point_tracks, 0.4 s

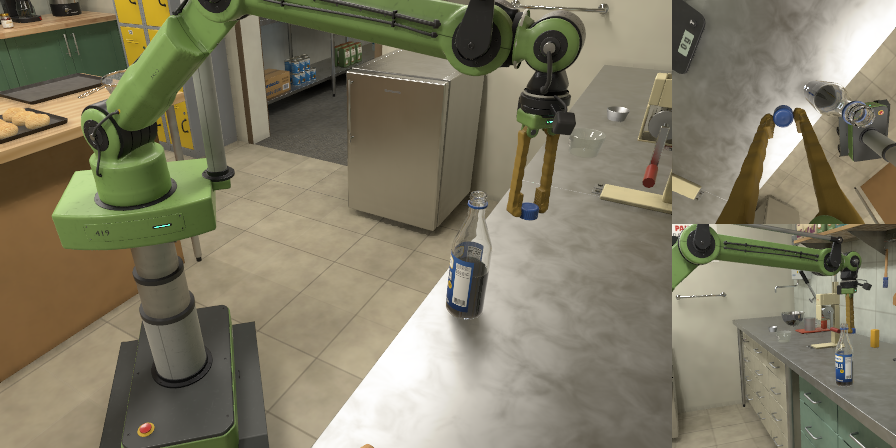R 316 -33 834, 4 88 48, -97 14 -19, 30. Camera 601, -2 -86 -50
0: (538.2, 133.2, 0.776)
1: (540.4, 201.2, 0.838)
2: (513.2, 205.3, 0.829)

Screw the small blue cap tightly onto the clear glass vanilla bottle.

0: (517.8, 85.4, 0.728)
1: (513.5, 162.4, 0.787)
2: (501.5, 164.0, 0.784)
